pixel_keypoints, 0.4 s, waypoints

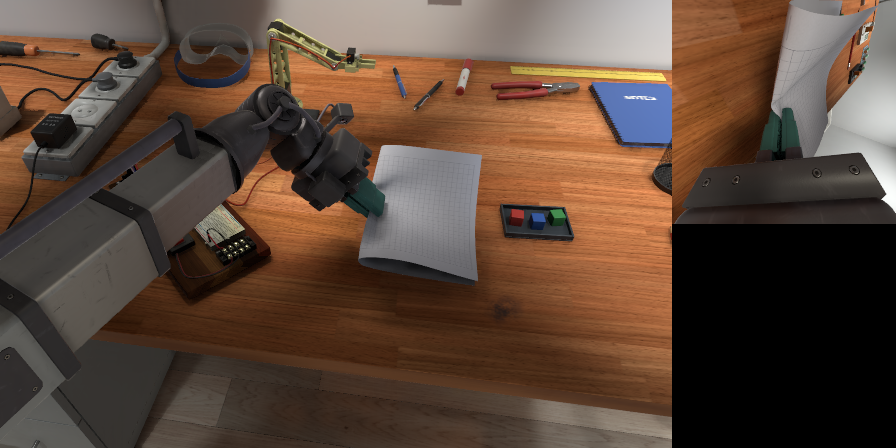R 50 -28 698, 74 56 38, 65 -46 -60, 2. Camera 1290, -2 -72 -70

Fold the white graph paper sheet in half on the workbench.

R494376474573443443583423435
